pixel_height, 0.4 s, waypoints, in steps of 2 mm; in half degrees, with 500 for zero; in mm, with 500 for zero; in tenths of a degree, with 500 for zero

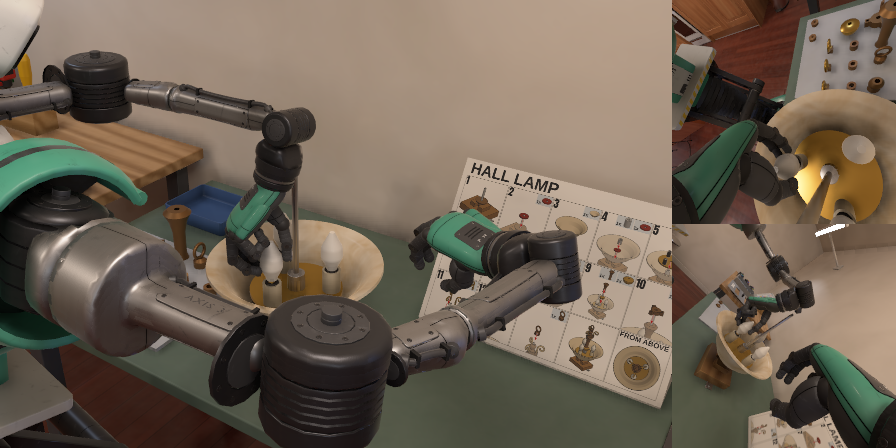R 138 512 826, -10 81 57, -62 -50 60, 28, tips 15 25 124, 24 68 125, 6 69 125, -10 40 66, -21 39 60. L -94 584 970, 34 94 5, 93 -34 15, 33, tips 13 -22 124, 24 -70 126, 5 -71 125, -10 -43 56, -22 -42 51. Base. Camera 1504, 1 47 88, 100 -1 0

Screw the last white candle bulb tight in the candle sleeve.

R435270496500500500501t500500500i500500500m500500500r500500500l500500500 L270258460497404497512t501505500i500494500m501493500r500501504l500502505 B500500500
